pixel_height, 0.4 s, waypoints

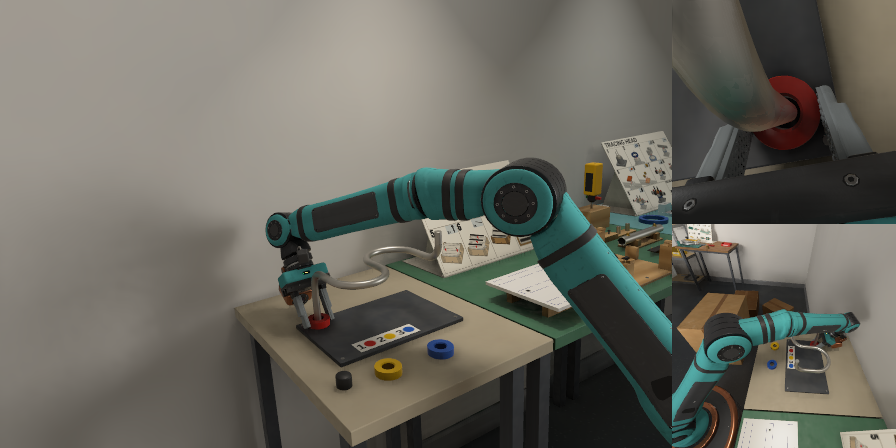R -82 474 998, 27 84 -47, -87 0 -49, 50. Camera 501, -2 25 97, 100 9 0

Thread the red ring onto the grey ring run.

R317319025500500500518
